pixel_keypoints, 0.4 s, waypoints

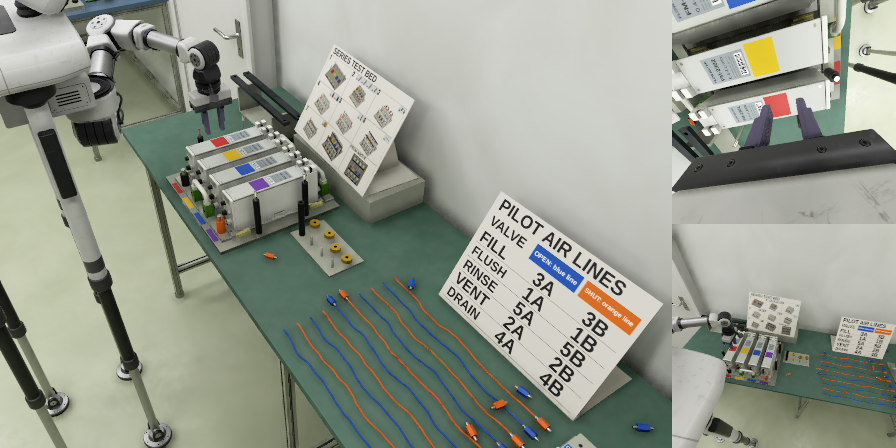R -355 -282 1733, 0 76 65, -84 34 -41, 34. Base. Camera 1082, 1 -77 -64

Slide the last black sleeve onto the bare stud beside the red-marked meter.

R407333455419385456402393456 B500500500
